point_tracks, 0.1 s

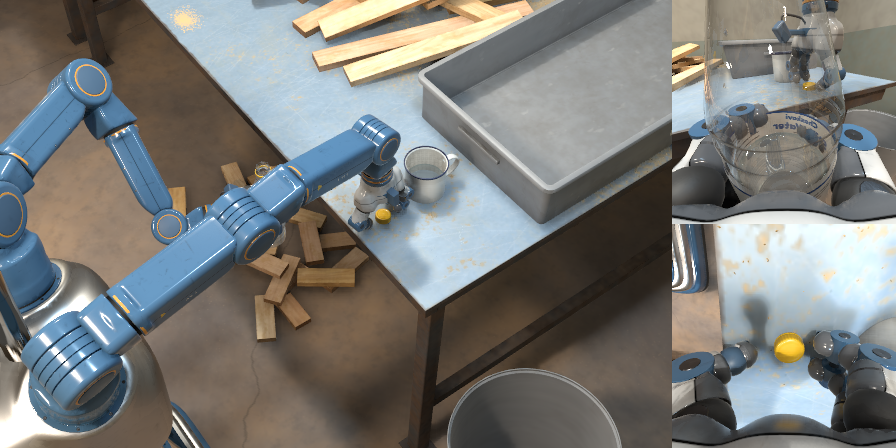R 86 -23 1956, 8 58 81, 72 -59 35, 48, tips 0 -36 108, 15 35 110, -15 35 110. L -108 -35 1968, 97 -19 13, 23 76 -61, 23, tips 0 23 113, 15 -23 115, -15 -23 115. Camera 1535, -2 -63 -78
0: (376.1, 172.9, 1.858)
1: (366.6, 221.6, 1.944)
2: (391.4, 200.9, 1.968)
3: (0.000, -0.036, 0.108)
4: (0.015, 0.035, 0.110)
5: (-0.015, 0.035, 0.110)
10: (219.0, 216.7, 1.952)
11: (281.9, 213.3, 1.955)
12: (277.5, 196.8, 1.981)
13: (0.000, 0.023, 0.113)
14: (0.015, -0.023, 0.115)
15: (-0.015, -0.023, 0.115)

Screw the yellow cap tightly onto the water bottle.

0: (376.2, 174.5, 1.862)
1: (366.7, 222.9, 1.947)
2: (391.5, 202.3, 1.971)
10: (218.9, 216.5, 1.951)
11: (281.1, 210.3, 1.959)
12: (278.2, 199.4, 1.976)
13: (0.000, 0.011, 0.107)
14: (0.015, -0.013, 0.111)
15: (-0.015, -0.013, 0.111)
